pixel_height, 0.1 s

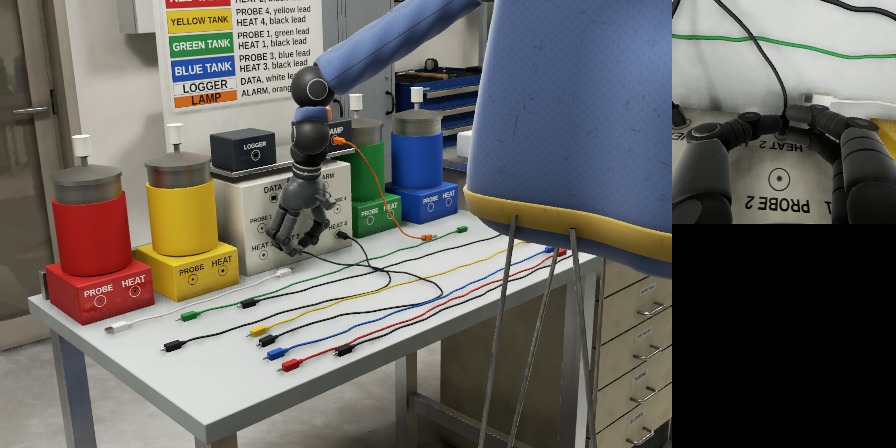R -100 532 1611, -15 97 18, -72 1 -69, 4, tips 0 -14 159, 15 11 160, -15 13 161. Base. Camera 575, -1 28 96, 100 3 0

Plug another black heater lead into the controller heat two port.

R295247045500500500496t500514492i500488493m500486492 B500500500
